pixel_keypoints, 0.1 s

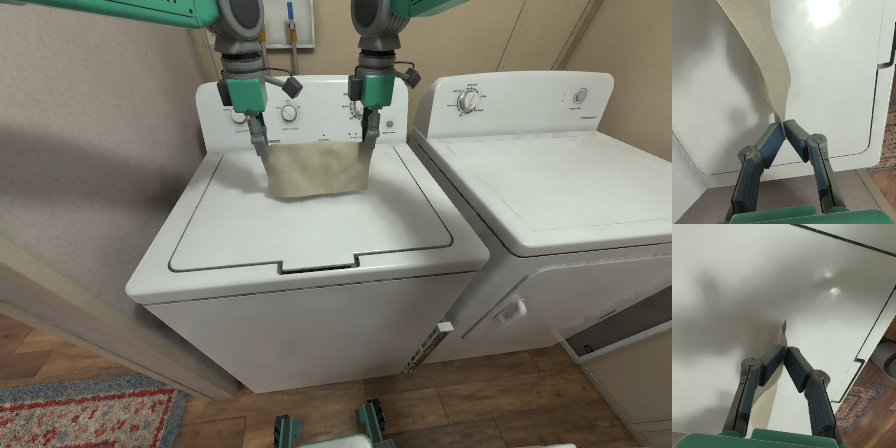R 71 -178 496, 0 72 70, 13 69 -71, 3. L -154 -157 475, -1 71 70, 14 70 -71, 3. Base. Head -8 44. Camera 1300, 0 -72 -70

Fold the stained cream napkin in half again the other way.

R536284499530376494531380504 L410290500426390505426385495 B500500500 E499500
